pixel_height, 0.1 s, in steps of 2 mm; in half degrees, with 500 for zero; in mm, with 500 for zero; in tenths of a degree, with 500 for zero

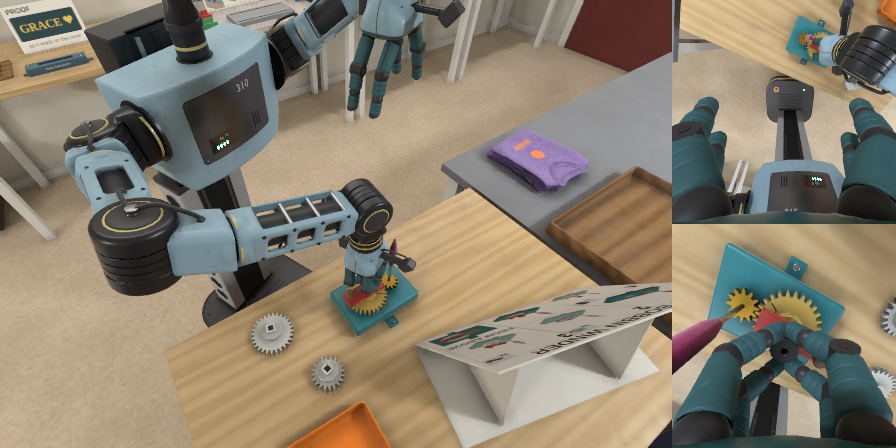R 45 612 383, 6 100 3, -50 6 -86, 0, tips 19 -4 131, 19 7 131, -19 6 130, -19 -5 131. L 70 269 513, 0 100 0, -57 0 -82, 112, tips 19 66 131, 19 -66 131, -19 -66 131, -19 66 131. Base. Camera 1531, -2 75 66, 100 3 0

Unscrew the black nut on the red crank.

R366279459497440498500t499509496i500483492m500486493r500515492 B500500500
